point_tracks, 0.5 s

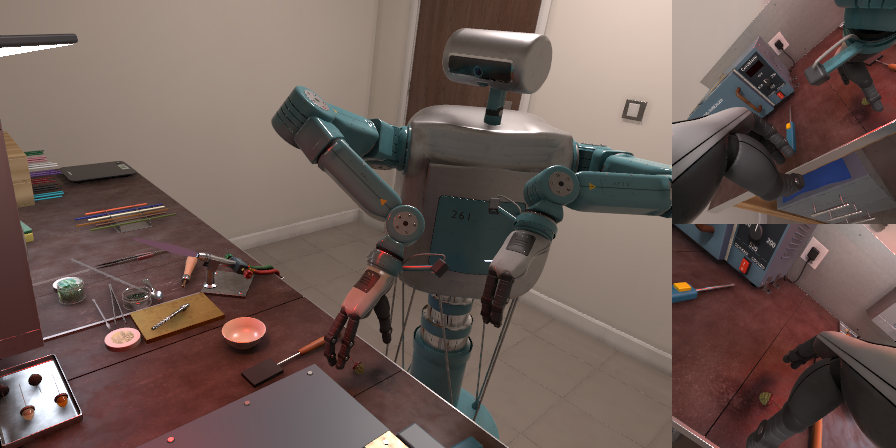R 46 214 841, -1 95 31, -77 20 -61, 96, tips 15 -11 123, 21 103 125, 4 105 126. L 259 143 797, -12 94 32, 57 -20 80, 25, tips 15 -27 124, 21 -66 125, 4 -67 126. Camera 569, 7 -92 -39
0: (363.7, 283.8, 0.804)
1: (385.9, 336.2, 0.876)
2: (336.1, 360.0, 0.806)
3: (0.015, -0.011, 0.123)
4: (0.021, 0.103, 0.125)
5: (0.004, 0.105, 0.126)
10: (511.9, 242.7, 0.758)
11: (498.6, 306.6, 0.814)
12: (490.1, 316.1, 0.779)
13: (0.015, -0.027, 0.124)
14: (0.021, -0.066, 0.125)
15: (0.004, -0.067, 0.126)

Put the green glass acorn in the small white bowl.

0: (360.2, 296.0, 0.812)
1: (374.3, 351.1, 0.872)
2: (342.0, 366.5, 0.828)
3: (0.015, 0.017, 0.125)
4: (0.021, 0.081, 0.126)
5: (0.004, 0.083, 0.126)
10: (511.9, 242.7, 0.758)
11: (498.6, 306.6, 0.815)
12: (490.0, 316.2, 0.778)
13: (0.016, -0.027, 0.124)
14: (0.021, -0.067, 0.125)
